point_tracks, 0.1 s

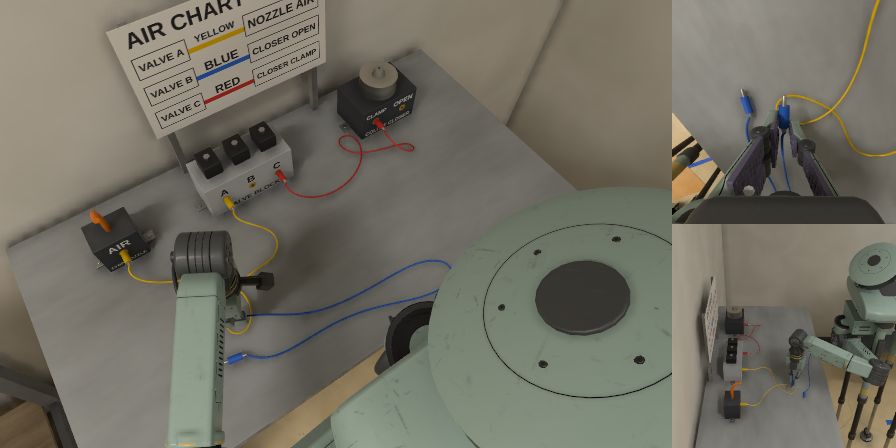R -187 166 878, -1 50 87, -17 -86 49, 13. Base. Camera 1779, 1 -50 -87
0: (220.9, 288.3, 0.774)
1: (234.1, 321.5, 0.870)
2: (233.0, 304.7, 0.886)
base: (0.000, 0.000, 0.000)

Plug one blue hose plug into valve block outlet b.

0: (233.0, 253.8, 0.795)
1: (242.5, 288.6, 0.893)
2: (245.5, 275.7, 0.906)
